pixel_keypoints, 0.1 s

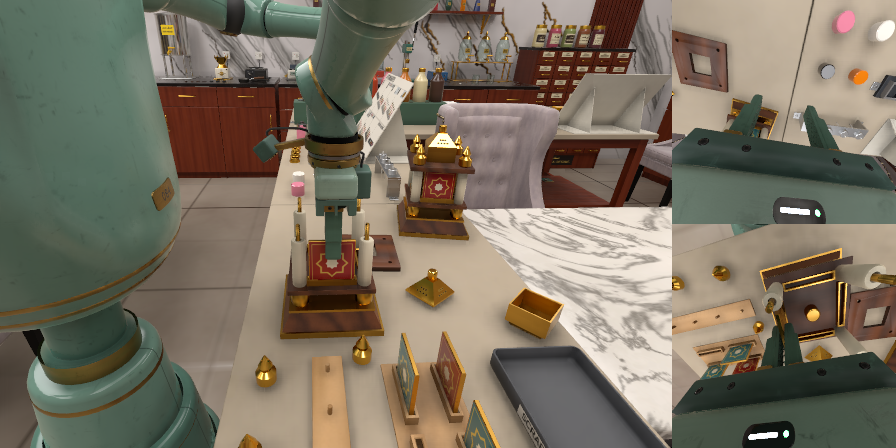R -4 32 505, -1 90 44, -6 -44 89, 4. L 33 -216 852, -1 89 45, 0 -45 89, 59. Base. Camera 386, 2 -90 -44

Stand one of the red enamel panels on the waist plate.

R497408499496545489494524510 B500500500
